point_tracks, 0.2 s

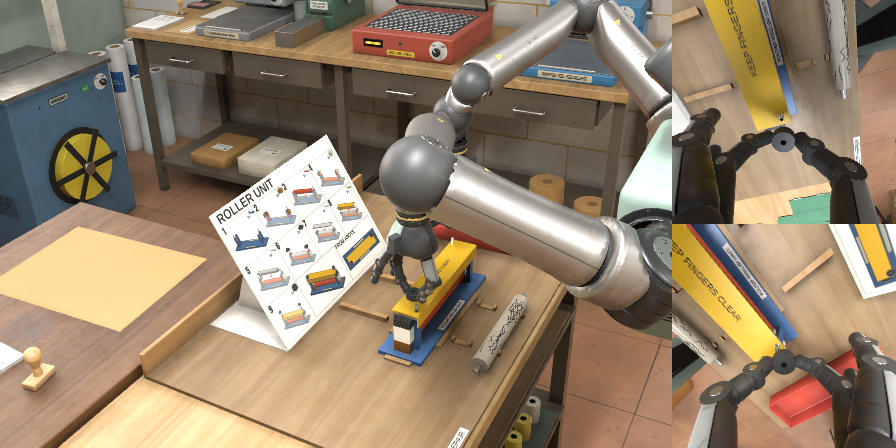R 238 -11 1641, 5 87 49, -46 -42 78, 21, tips 0 -20 144, 23 79 145, 0 18 146, -23 79 145. L 141 120 1422, 6 87 49, 63 34 -70, 21, tips 0 20 144, 23 -78 145, 0 -19 146, -23 -82 144. Base. Camera 1825, -5 -87 -49
0: (450.6, 165.8, 1.582)
1: (455.0, 222.0, 1.625)
2: (443.8, 213.9, 1.657)
3: (0.000, -0.020, 0.144)
4: (0.023, 0.079, 0.145)
5: (0.000, 0.018, 0.146)
6: (-0.023, 0.079, 0.145)
10: (412.4, 231.7, 1.364)
11: (421.1, 293.9, 1.408)
12: (405.3, 284.8, 1.436)
13: (0.000, 0.020, 0.144)
14: (0.023, -0.078, 0.145)
15: (0.000, -0.019, 0.146)
16: (-0.023, -0.082, 0.144)
base: (0.000, 0.000, 0.000)

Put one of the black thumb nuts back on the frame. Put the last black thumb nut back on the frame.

0: (453.2, 170.4, 1.579)
1: (455.6, 225.1, 1.627)
2: (448.5, 219.9, 1.648)
3: (0.000, -0.001, 0.136)
5: (0.000, -0.011, 0.132)
10: (414.8, 232.9, 1.372)
11: (420.3, 292.8, 1.422)
12: (410.2, 286.9, 1.440)
13: (0.000, 0.000, 0.136)
15: (0.000, 0.011, 0.131)
16: (-0.023, -0.081, 0.144)
